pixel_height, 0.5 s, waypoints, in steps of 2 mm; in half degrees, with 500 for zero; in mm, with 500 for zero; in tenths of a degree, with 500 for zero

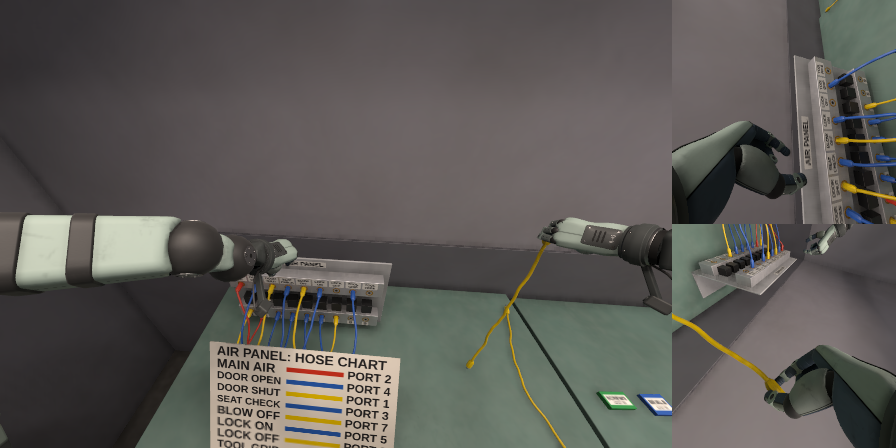R 451 296 371, 25 56 79, -93 -10 36, 4, tips 14 26 104, 13 48 105, 6 38 53, -8 36 47. L -129 390 374, -28 88 38, -71 8 -70, 17, tips 12 -19 105, 13 -60 105, 5 -36 62, -8 -34 55. Base. Camera 1591, 0 58 82, 100 0 0

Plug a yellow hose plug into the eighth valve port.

R550238646500500501496t501511497i502491497m500500500r500500500 L283266601500500500501t500500500m500500501r500500499 B500502498
